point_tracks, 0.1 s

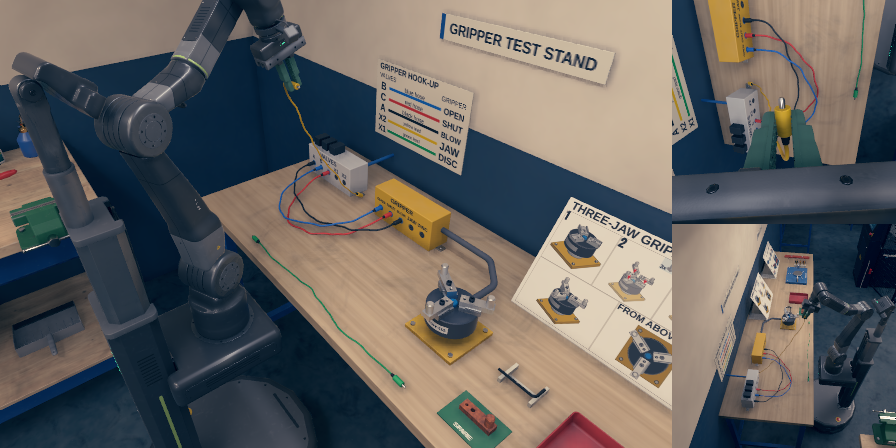R -100 -327 1113, 27 64 72, -72 63 -29, 13. Base. Camera 1764, -2 -81 -59
0: (273.3, 34.3, 1.027)
1: (297.0, 78.4, 1.118)
2: (286.6, 86.0, 1.108)
base: (0.000, 0.000, 0.000)

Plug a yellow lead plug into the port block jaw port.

0: (273.7, 24.9, 1.011)
1: (296.2, 71.1, 1.102)
2: (289.8, 75.9, 1.096)
